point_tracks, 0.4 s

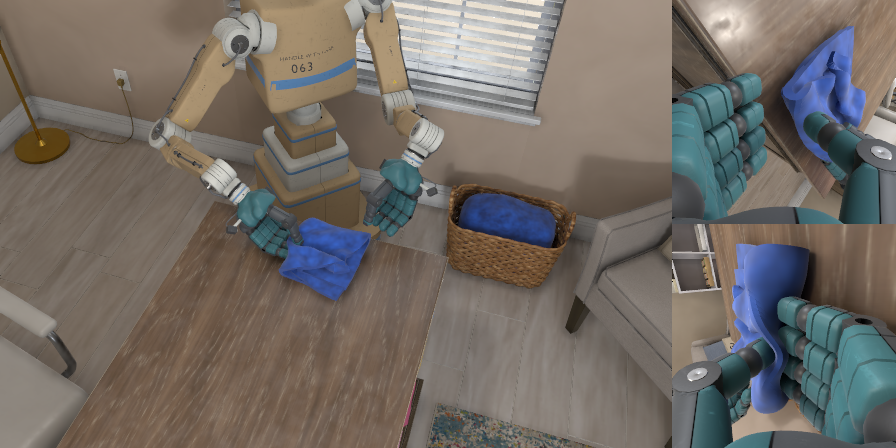R -119 47 1763, 74 66 12, -48 39 79, 0, tips 0 -19 177, 43 5 183, 14 5 183, -14 5 183, -43 5 183. L 113 -15 1782, -50 85 17, -52 -13 -85, 40, tips 0 34 180, 43 -32 183, 14 -32 183, -14 -32 183, -43 -32 183. Camera 2145, 0 -68 -73
0: (258.7, 211.0, 1.749)
1: (293.2, 238.6, 1.755)
2: (290.1, 241.3, 1.771)
3: (0.000, -0.019, 0.177)
4: (0.043, 0.005, 0.183)
5: (0.014, 0.005, 0.183)
6: (-0.014, 0.005, 0.183)
7: (-0.043, 0.005, 0.183)
10: (397.9, 180.6, 1.762)
11: (370.6, 216.2, 1.757)
12: (380.5, 219.3, 1.807)
13: (0.000, 0.034, 0.180)
14: (0.043, -0.032, 0.183)
15: (0.014, -0.032, 0.183)
16: (-0.014, -0.032, 0.183)
17: (-0.043, -0.032, 0.183)

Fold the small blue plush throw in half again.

0: (258.6, 211.0, 1.749)
1: (293.1, 238.6, 1.755)
2: (290.0, 241.3, 1.771)
3: (0.000, -0.002, 0.171)
4: (0.043, -0.005, 0.179)
5: (0.014, -0.005, 0.179)
6: (-0.014, -0.005, 0.179)
7: (-0.043, -0.005, 0.179)
10: (397.4, 181.3, 1.758)
11: (370.3, 217.3, 1.754)
12: (380.0, 219.8, 1.806)
13: (0.000, 0.035, 0.181)
14: (0.043, -0.032, 0.184)
15: (0.014, -0.032, 0.184)
16: (-0.014, -0.032, 0.184)
17: (-0.043, -0.032, 0.184)
